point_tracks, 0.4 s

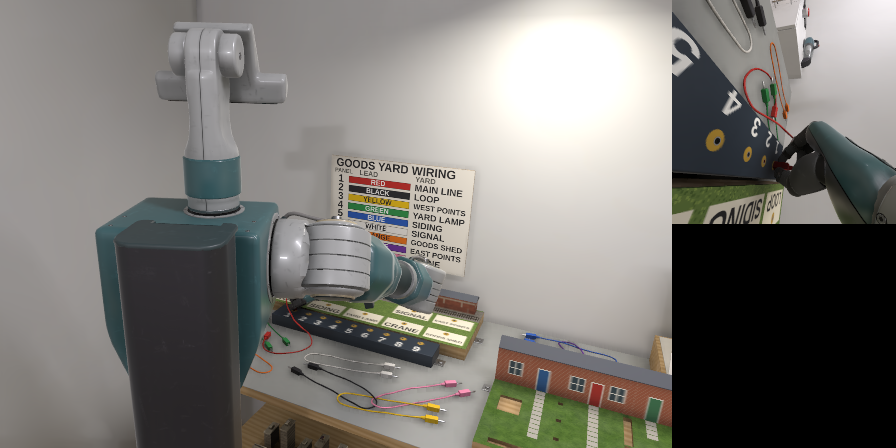R -105 218 1384, -54 50 67, -74 10 -67, 0, tips 14 38 124, 16 59 126, 7 45 63, -10 43 56, -22 42 51. Camera 675, 2 -95 -30
0: (318.9, 285.5, 1.303)
1: (298.5, 303.7, 1.391)
2: (292.6, 305.2, 1.377)
3: (0.014, 0.038, 0.124)
4: (0.016, 0.059, 0.126)
5: (0.007, 0.045, 0.063)
6: (-0.010, 0.043, 0.056)
7: (-0.022, 0.042, 0.051)

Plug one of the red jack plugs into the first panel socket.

0: (319.3, 286.3, 1.304)
1: (299.3, 304.7, 1.392)
2: (293.2, 306.3, 1.378)
3: (0.014, 0.037, 0.124)
4: (0.016, 0.060, 0.126)
